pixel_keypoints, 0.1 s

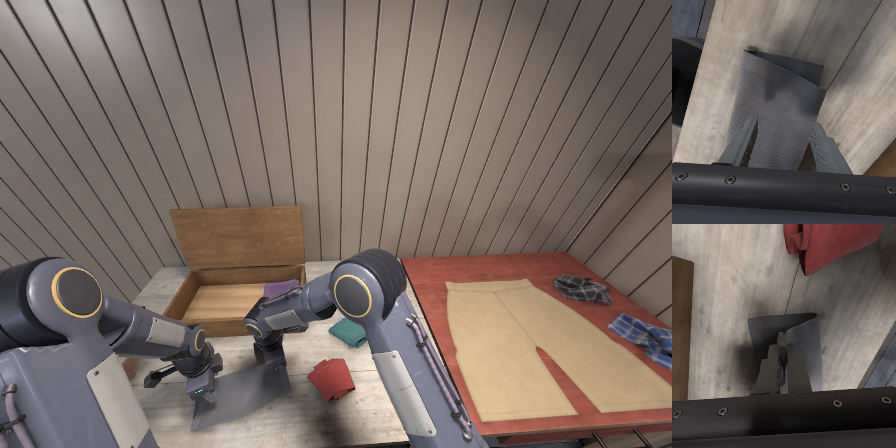R -169 401 649, 0 83 56, 40 52 -76, 7. L -340 446 621, 0 83 56, -41 -51 75, 54. Base. Camera 796, 0 -83 -56

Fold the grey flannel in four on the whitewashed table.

R435671500440696505442713495 L362701517376715509377750522 B500500500
